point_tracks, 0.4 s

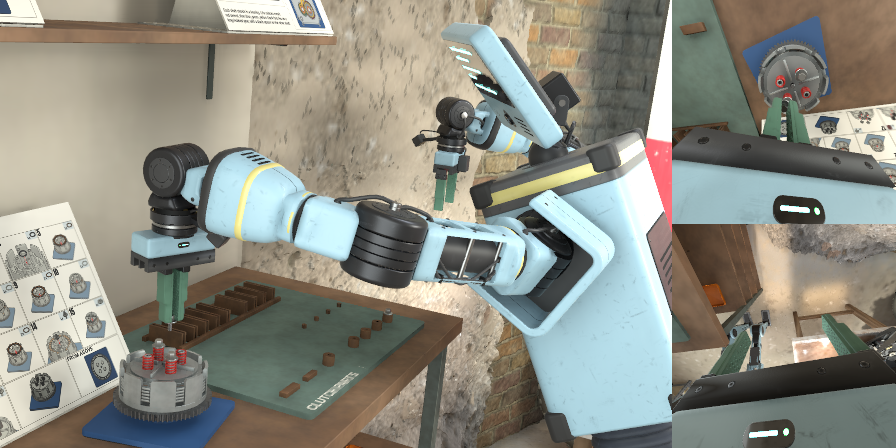R 255 -53 2054, -9 97 23, 35 -19 92, 100. L -236 126 1254, -8 97 24, -73 10 -68, 9. Base. Camera 602, 9 -97 -24
0: (449.4, 149.8, 2.026)
1: (437.2, 204.6, 1.998)
2: (449.1, 196.2, 2.109)
10: (173.6, 230.4, 1.225)
11: (161.6, 312.8, 1.244)
12: (178.9, 309.3, 1.264)
base: (0.000, 0.000, 0.000)

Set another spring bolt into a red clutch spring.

0: (449.3, 150.1, 2.026)
1: (437.2, 204.8, 1.998)
2: (449.1, 196.4, 2.109)
10: (154.4, 242.1, 1.201)
11: (145.7, 325.8, 1.222)
12: (157.0, 322.7, 1.237)
